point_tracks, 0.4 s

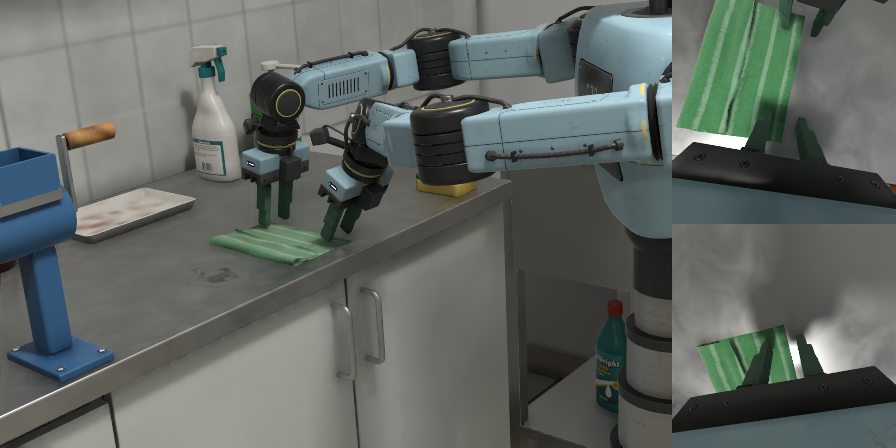R -105 -16 1709, -5 91 42, 69 -27 67, 34. L 3 7 1612, -29 74 61, 69 -28 67, 34. Camera 527, -8 -95 -31
0: (275.3, 147.3, 1.658)
1: (261.5, 218.0, 1.690)
2: (284.8, 209.5, 1.727)
10: (360.0, 169.5, 1.540)
11: (348.4, 222.6, 1.631)
12: (325.0, 232.1, 1.594)

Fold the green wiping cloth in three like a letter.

0: (273.5, 152.1, 1.657)
1: (264.5, 221.0, 1.697)
2: (278.3, 215.9, 1.718)
10: (357.7, 174.6, 1.538)
11: (341.4, 229.3, 1.621)
12: (327.4, 235.0, 1.600)
